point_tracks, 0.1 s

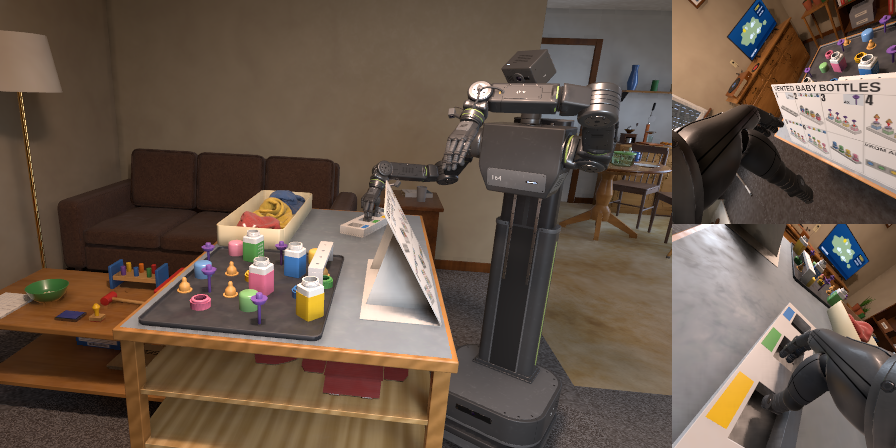R 147 -31 1892, -4 96 27, -49 22 -85, 56, tips 12 5 105, 20 74 106, 5 75 106, -8 34 56, -18 33 50. L 320 -162 1260, -4 96 27, 62 -19 76, 81, tips 13 10 103, 18 -89 104, 3 -90 105, -11 -90 102, -24 -88 86. Base. Camera 521, 4 -96 -27
0: (373.1, 186.3, 1.859)
1: (375.1, 213.5, 1.924)
2: (367.2, 217.3, 1.860)
3: (0.012, 0.005, 0.105)
4: (0.020, 0.074, 0.106)
5: (0.005, 0.075, 0.106)
6: (-0.008, 0.034, 0.056)
7: (-0.018, 0.033, 0.050)
10: (458.3, 117.8, 1.227)
11: (461.2, 161.4, 1.298)
12: (445.2, 165.0, 1.222)
13: (0.013, 0.010, 0.103)
14: (0.018, -0.089, 0.104)
15: (0.003, -0.090, 0.105)
16: (-0.011, -0.090, 0.102)
17: (-0.024, -0.088, 0.086)
base: (0.000, 0.000, 0.000)

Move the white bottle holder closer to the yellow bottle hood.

0: (373.2, 189.5, 1.863)
1: (374.9, 216.6, 1.925)
2: (367.6, 220.2, 1.866)
3: (0.012, 0.011, 0.105)
4: (0.020, 0.071, 0.106)
5: (0.005, 0.072, 0.106)
6: (-0.008, 0.034, 0.055)
7: (-0.017, 0.033, 0.050)
10: (458.3, 117.7, 1.227)
11: (461.2, 161.4, 1.298)
12: (445.2, 164.9, 1.222)
